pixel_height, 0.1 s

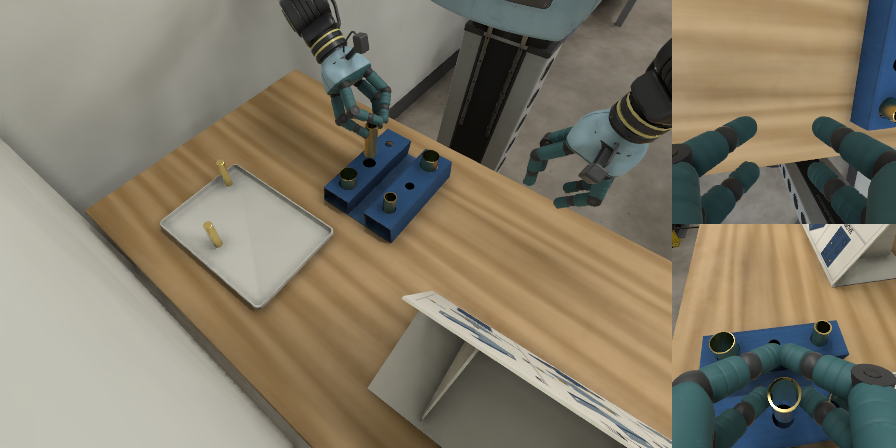R 54 444 514, 52 62 -59, -74 -1 -67, 0, tips 18 -7 127, 19 4 126, -19 17 131, -19 -16 130. L 311 437 364, -20 97 16, -74 -26 62, 36, tips 19 27 132, 19 -26 131, -19 -26 131, -19 26 132. Base. Camera 594, -3 83 56, 100 3 0

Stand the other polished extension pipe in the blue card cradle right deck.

R374129134500499499500t500508496i500488493m500472485r500528485 L551181157500500500499i500500500m500500499r500500500 B500500500
